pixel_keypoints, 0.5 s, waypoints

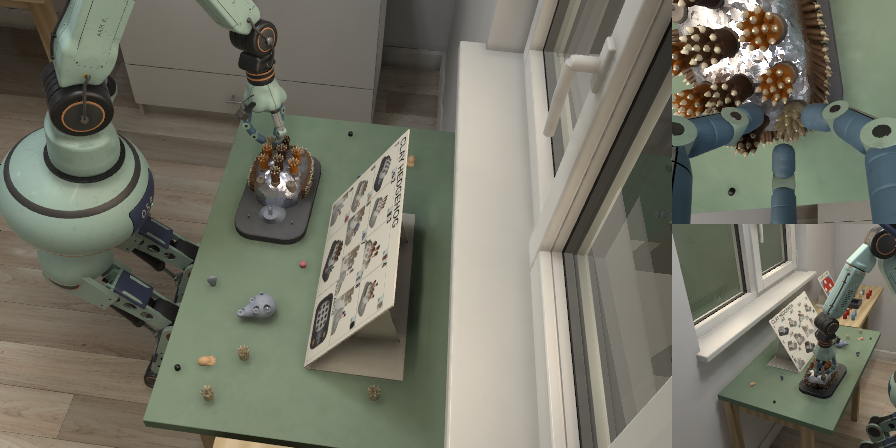R -147 -200 1559, 8 73 67, -56 -52 64, 30, tips 0 -25 146, 19 11 146, -19 11 147. Base. Camera 1210, 2 -63 -78

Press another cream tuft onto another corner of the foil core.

R424309441437386445427373443t500501501i500500500m500500500 B500500500
